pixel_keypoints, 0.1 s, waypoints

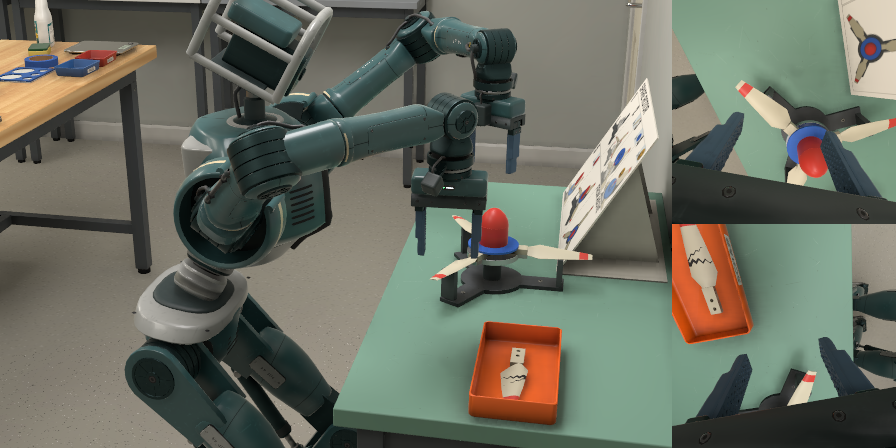R 172 36 1604, 1 93 38, -98 -6 17, 70. L 279 -113 1893, 2 93 36, 73 24 -64, 80. Base. Camera 791, -1 -93 -37

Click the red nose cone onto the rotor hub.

R612424500639536500581531500 L650302532671404532627388531 B500500500
